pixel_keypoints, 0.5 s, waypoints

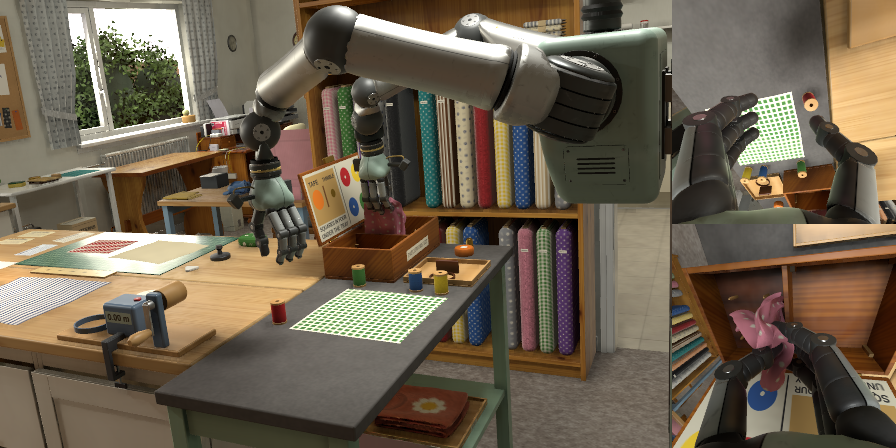R 119 -44 1777, 18 91 37, -43 41 -80, 0, tips 0 -10 143, 23 -6 144, 0 7 149, -23 -2 144. L -116 52 1348, 11 97 21, -67 -8 73, 60, tips 0 40 145, 23 -38 147, 0 -38 147, -23 -37 146. Base. Camera 526, -10 -97 -23

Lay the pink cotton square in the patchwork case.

R528449474537512475534516475t500509496i500499499m500488495r500500499 L432448500427534501454541498t500500500i500500500m500500500r500500500 B500500500
